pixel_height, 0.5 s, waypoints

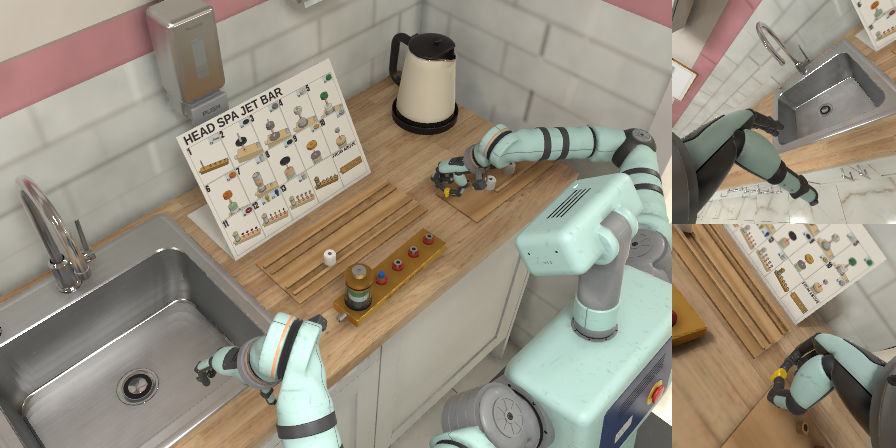R 246 1066 1092, 0 100 0, -81 0 58, 4, tips 15 26 90, 15 48 92, 6 37 53. L -147 846 470, -1 100 0, 93 1 -38, 81, tips 13 10 103, 18 -89 104, 3 -90 105. Base. Camera 1118, -1 73 68, 100 1 0

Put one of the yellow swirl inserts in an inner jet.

R410236071499461500496t501508497i501493496m500500500 L238386272 B500500500
